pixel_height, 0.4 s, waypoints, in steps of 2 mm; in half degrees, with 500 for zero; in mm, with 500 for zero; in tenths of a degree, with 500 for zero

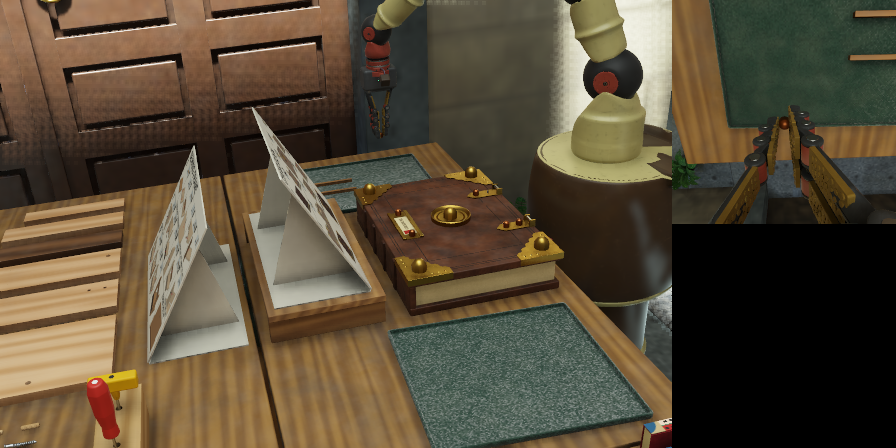R 70 742 1981, -1 100 1, -98 0 -22, 11. Base. Camera 1720, -3 46 89, 100 7 0

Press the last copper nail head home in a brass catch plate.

R391120510500500499489 B500500500
